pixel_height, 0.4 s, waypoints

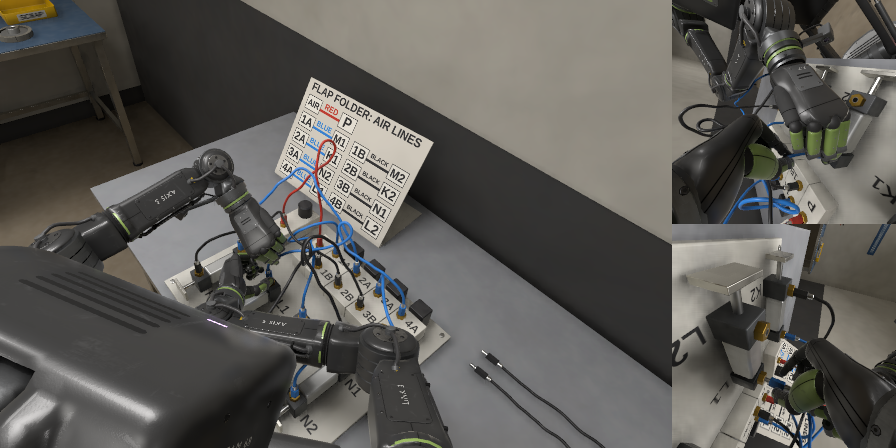R -116 744 569, 67 47 58, -66 0 75, 10, tips 15 29 124, 15 65 125, 6 44 74, -10 40 66, -21 39 59. L -91 694 577, 43 88 19, -39 0 92, 0, tips 15 -40 125, 17 -52 126, 6 -45 63, -10 -43 55, -22 -42 51. Base. Camera 826, 4 71 70, 100 -6 0

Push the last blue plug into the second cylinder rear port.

R266273082500500500501t500501500i500500500m500500500r500500499l501501500 L273258131500500500500t504465482i506532482m500500500r500500500l500500500 B500500500
